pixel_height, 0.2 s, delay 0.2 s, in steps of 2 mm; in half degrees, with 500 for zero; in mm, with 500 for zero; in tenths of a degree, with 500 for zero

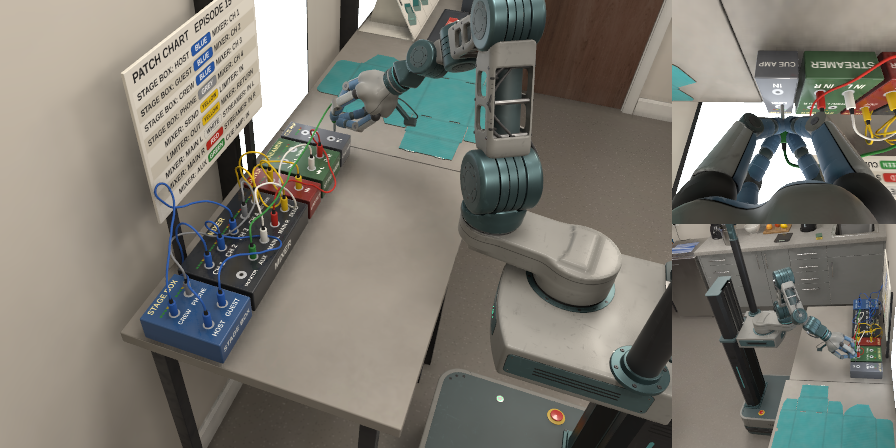R 26 776 1188, -66 70 26, -72 -49 -49, 7, tips 0 -8 157, 10 0 158, 0 17 156, -19 0 157. Base. Camera 1758, 1 68 73, 100 -2 0

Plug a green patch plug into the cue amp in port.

R338117486496500501493t500508496i487500493m500490495r510500495 B500500500
